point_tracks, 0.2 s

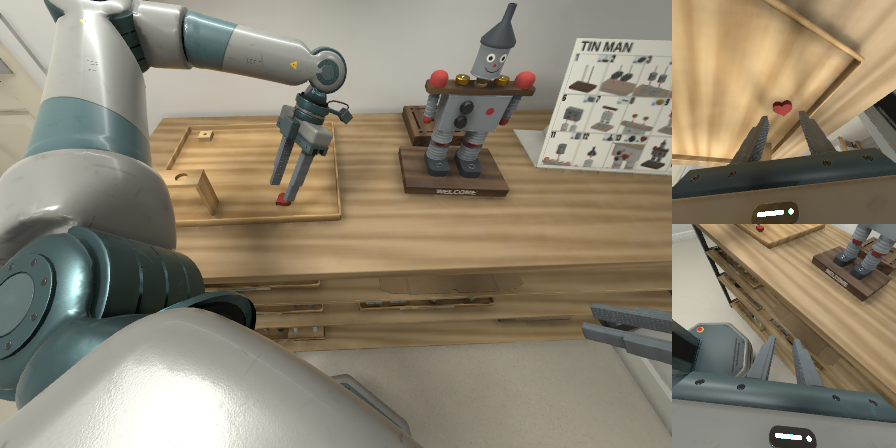R 393 147 394, -48 4 87, 73 -53 43, 33. L -124 -84 612, -40 78 49, 59 63 -51, 57. Base. Head 36 51. Camera 1263, 0 -63 -78
0: (746.5, 352.4, 0.289)
1: (592.5, 333.8, 0.382)
2: (603.1, 309.4, 0.405)
10: (299.2, 138.6, 0.554)
11: (290.2, 196.2, 0.593)
12: (274.0, 177.8, 0.632)
base: (0.000, 0.000, 0.000)
head: (0.634, 0.888)

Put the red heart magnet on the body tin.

0: (746.6, 352.6, 0.289)
1: (592.5, 333.8, 0.382)
2: (603.1, 309.5, 0.405)
10: (299.1, 144.5, 0.563)
11: (289.9, 200.8, 0.602)
12: (274.2, 182.2, 0.641)
